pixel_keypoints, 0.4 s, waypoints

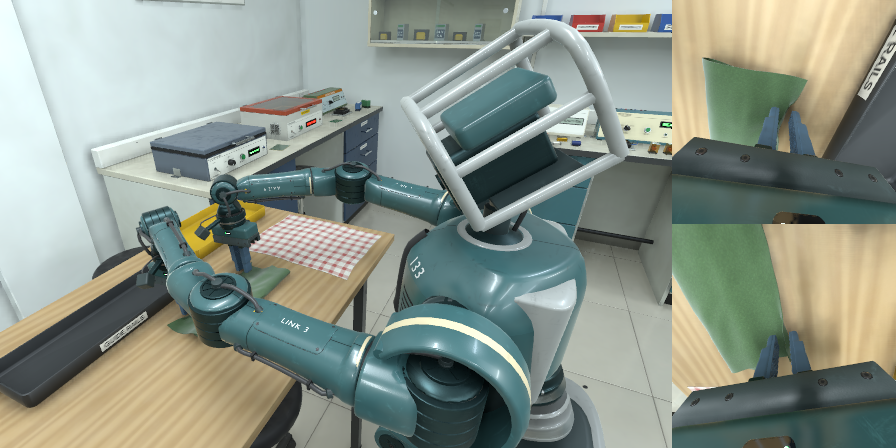R -237 108 998, 11 91 41, -89 -10 45, 16. L -320 187 853, 12 89 43, -89 -10 44, 16. Base. Camera 578, 0 -89 -46

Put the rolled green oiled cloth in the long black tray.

R396495497 L337553498 B500500500
